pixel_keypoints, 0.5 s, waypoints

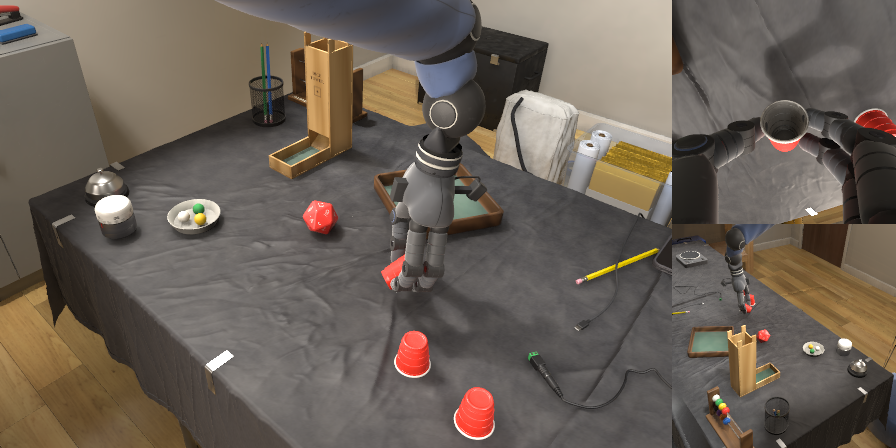R 103 66 851, -17 80 57, 16 59 -79, 35, tips 0 -29 176, 15 29 178, -15 28 178. Camera 623, -1 -80 -60

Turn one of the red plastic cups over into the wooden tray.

R586372611603452592606472609t500504499i500497499m500498500
